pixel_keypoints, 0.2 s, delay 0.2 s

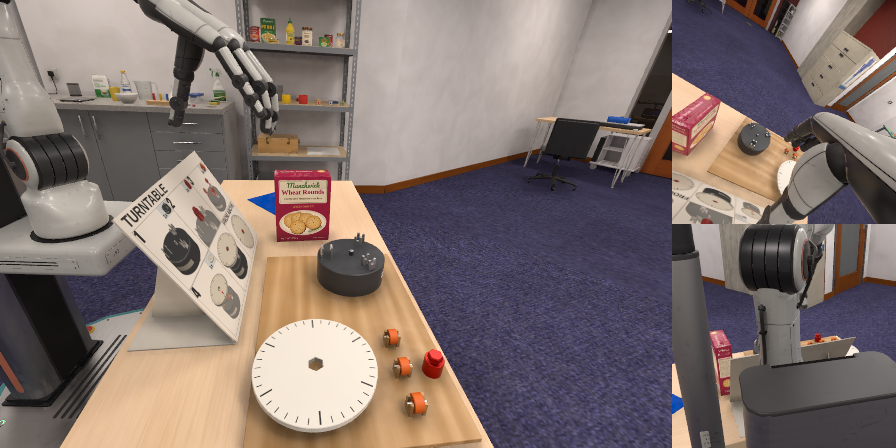R -201 -185 542, -5 89 45, 100 4 4, 136, tips 21 -16 175, 30 148 177, 6 149 178, -18 150 173, -40 147 146. Base. Camera 1208, 5 -89 -45

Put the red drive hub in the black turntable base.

R378227499342340499431347499 B540387529
